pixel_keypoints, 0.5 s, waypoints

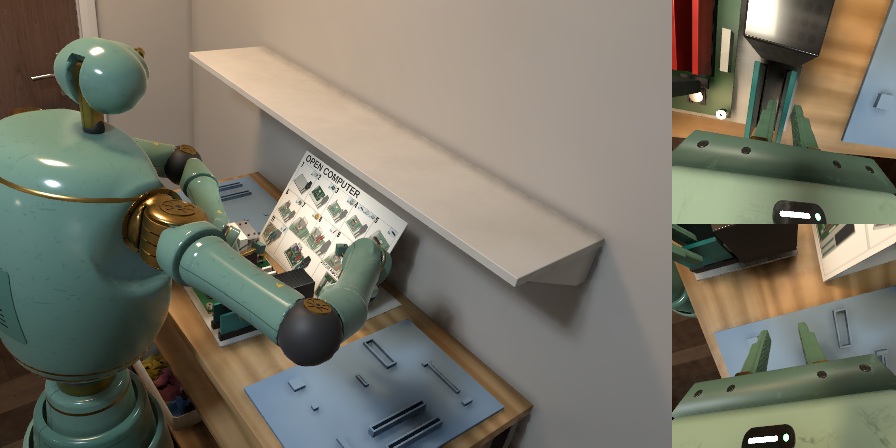R -4 199 1237, -29 62 73, 83 -21 51, 39. L -214 195 1318, 10 77 63, 53 50 -69, 22. Base. Camera 964, 11 -84 -53

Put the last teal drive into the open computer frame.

R515594500 L395530486412601482401578492 B500500500
